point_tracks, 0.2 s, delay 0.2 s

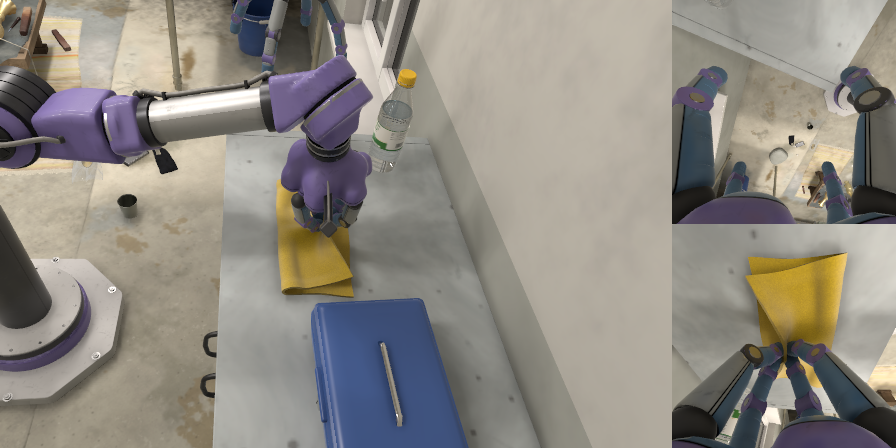R -18 -11 800, -4 53 85, -72 -60 34, 0, tips 0 -10 181, 14 2 182, 2 9 183, -12 -3 182. L -94 -359 932, -16 64 75, -27 70 -66, 195, tips 0 110 179, 110 0 179, 0 -110 179, -110 0 179. Camera 1554, 16 -64 -75
0: (326.1, 172.6, 0.698)
1: (328.8, 219.9, 0.797)
2: (320.3, 212.8, 0.803)
3: (0.000, -0.010, 0.181)
4: (0.014, 0.002, 0.182)
5: (0.002, 0.009, 0.183)
6: (-0.012, -0.003, 0.182)
10: (293.0, -22.2, 0.842)
11: (267.2, 67.1, 0.861)
12: (304.6, 17.9, 1.003)
13: (0.000, 0.110, 0.179)
14: (0.110, 0.000, 0.179)
15: (0.000, -0.110, 0.179)
16: (-0.110, 0.000, 0.179)

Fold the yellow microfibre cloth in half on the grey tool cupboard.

0: (326.2, 175.2, 0.694)
1: (328.6, 219.8, 0.796)
2: (320.3, 212.4, 0.802)
3: (0.000, 0.018, 0.162)
4: (-0.028, 0.000, 0.151)
5: (0.000, -0.035, 0.152)
6: (0.028, 0.000, 0.151)
10: (292.9, -22.2, 0.842)
11: (267.2, 67.2, 0.861)
12: (304.6, 17.9, 1.003)
